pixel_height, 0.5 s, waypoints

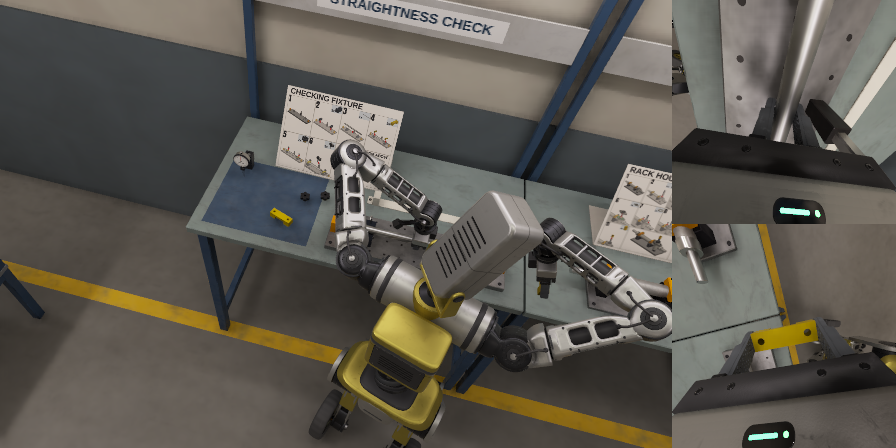R 677 1134 713, 32 94 -9, -27 0 -96, 80. L 373 1294 943, 5 98 19, 23 -20 95, 25. Base. Camera 1348, 6 79 61, 100 -8 0

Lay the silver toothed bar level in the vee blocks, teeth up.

R544280215500500500490 L416242053500500500519 B500500500
